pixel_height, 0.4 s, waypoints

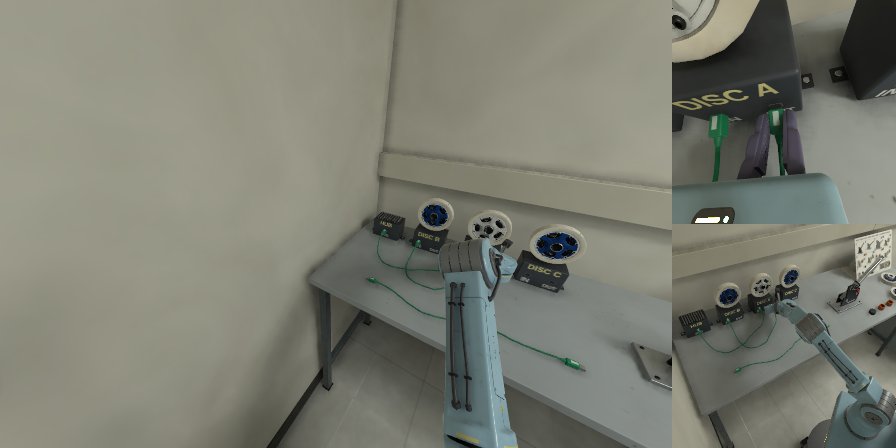R 597 577 689, 47 55 70, 83 0 -56, 15. Base. Camera 624, 0 50 87, 100 0 0

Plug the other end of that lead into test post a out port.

R489262048500500500485
